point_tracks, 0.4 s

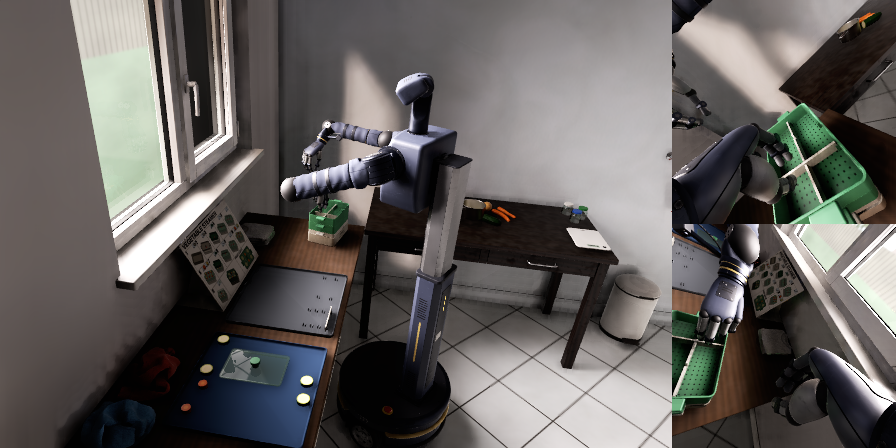R -114 -275 2360, -5 89 45, -77 25 -59, 14, tips 15 32 125, 21 61 125, 4 61 126, -12 62 122, -28 63 109. L -65 -77 2243, 1 81 59, -39 54 -74, 19, tips 15 -30 124, 24 -64 125, 6 -64 125, -10 -40 66, -21 -40 58. Base. Camera 1119, 5 -89 -45
0: (313.0, 144.7, 2.306)
1: (314.9, 167.3, 2.370)
2: (309.6, 168.5, 2.350)
3: (0.015, 0.032, 0.125)
4: (0.021, 0.061, 0.125)
5: (0.004, 0.061, 0.126)
6: (-0.012, 0.062, 0.122)
7: (-0.028, 0.063, 0.109)
10: (320.5, 185.2, 2.173)
11: (319.5, 209.0, 2.229)
12: (322.9, 204.7, 2.258)
13: (0.015, -0.030, 0.124)
14: (0.024, -0.064, 0.125)
15: (0.006, -0.064, 0.125)
16: (-0.010, -0.040, 0.066)
17: (-0.021, -0.040, 0.058)
base: (0.000, 0.000, 0.000)

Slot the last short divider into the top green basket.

0: (313.0, 144.7, 2.304)
1: (314.9, 167.3, 2.368)
2: (309.6, 168.5, 2.349)
3: (0.015, 0.033, 0.124)
6: (-0.012, 0.061, 0.122)
10: (316.2, 189.6, 2.095)
11: (315.3, 214.5, 2.148)
12: (317.0, 209.8, 2.180)
13: (0.015, -0.030, 0.125)
14: (0.024, -0.064, 0.126)
17: (-0.022, -0.039, 0.059)
